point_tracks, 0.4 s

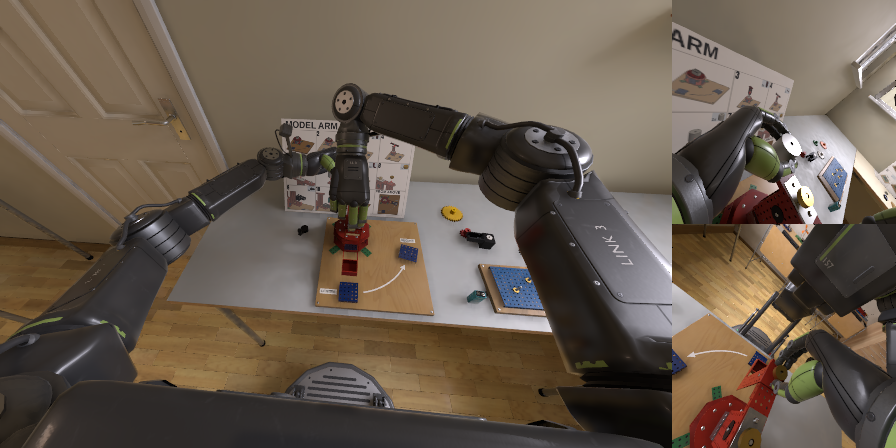R 41 -13 501, -3 66 75, -1 75 -66, 22, tips 15 26 125, 24 62 125, 6 64 124, -10 40 65, -21 39 59. L 55 -141 600, 88 47 -7, -42 70 -57, 32, tips 15 -22 124, 23 -69 125, 6 -70 126, -10 -43 56, -22 -42 51. Base. Head 5 50. Camera 1394, 0 -64 -77
0: (359.4, 173.0, 0.410)
1: (353.2, 210.5, 0.515)
2: (353.9, 224.3, 0.487)
3: (0.015, 0.026, 0.125)
4: (0.024, 0.062, 0.125)
5: (0.006, 0.064, 0.124)
6: (-0.010, 0.040, 0.065)
7: (-0.021, 0.039, 0.059)
10: (316.4, 150.4, 0.609)
11: (351.8, 176.0, 0.585)
12: (359.0, 165.0, 0.615)
13: (0.015, -0.022, 0.124)
14: (0.023, -0.069, 0.125)
15: (0.006, -0.070, 0.126)
16: (-0.010, -0.043, 0.056)
17: (-0.022, -0.042, 0.051)
base: (0.000, 0.000, 0.000)
head: (0.083, 0.880)

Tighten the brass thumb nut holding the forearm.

0: (359.7, 173.5, 0.411)
1: (356.7, 214.9, 0.507)
2: (351.0, 219.9, 0.497)
3: (0.018, 0.058, 0.113)
4: (0.022, 0.047, 0.121)
5: (0.005, 0.051, 0.120)
6: (-0.010, 0.040, 0.063)
7: (-0.021, 0.039, 0.056)
10: (316.5, 150.4, 0.610)
11: (353.0, 174.3, 0.591)
12: (358.1, 166.4, 0.613)
13: (0.016, -0.043, 0.119)
14: (0.023, -0.062, 0.123)
15: (0.005, -0.062, 0.124)
17: (-0.021, -0.041, 0.052)
head: (0.081, 0.880)
